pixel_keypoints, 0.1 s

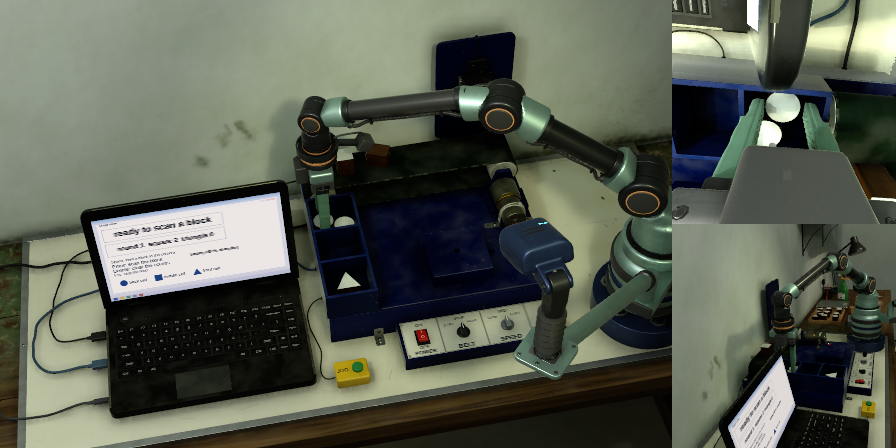R -23 -16 1954, 5 67 74, -17 -72 67, 38. Camera 1482, -5 -67 -74

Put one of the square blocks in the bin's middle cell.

R482383487489478486484438489
